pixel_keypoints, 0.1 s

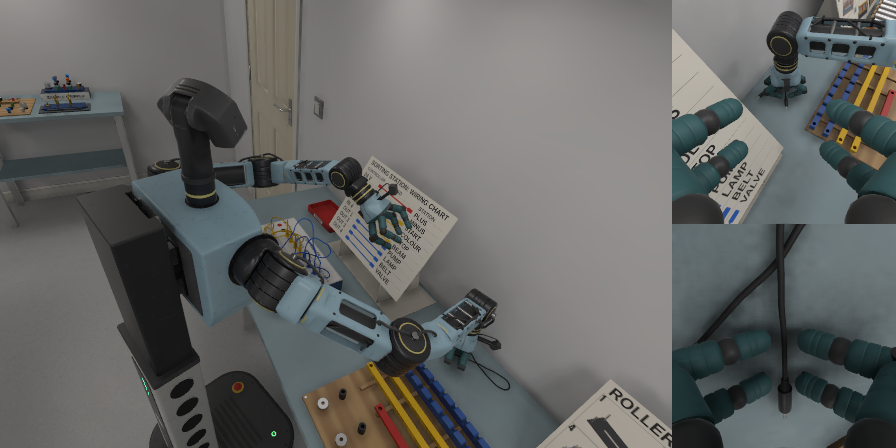R 341 386 1014, -10 81 58, -43 49 -76, 16, tips 19 -16 109, 19 16 109, -19 16 109, -19 -17 109. L 168 36 915, 65 76 4, -50 47 -73, 56, tips 19 36 119, 19 -36 119, -19 -36 119, -19 37 119. Base. Camera 862, 9 -81 -58

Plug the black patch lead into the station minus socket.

R628659501617691498615703504t500505500i500495500m500495500r500504500 L533467500556531497569508503t500500500i500500500m500500500r500500500 B500500500
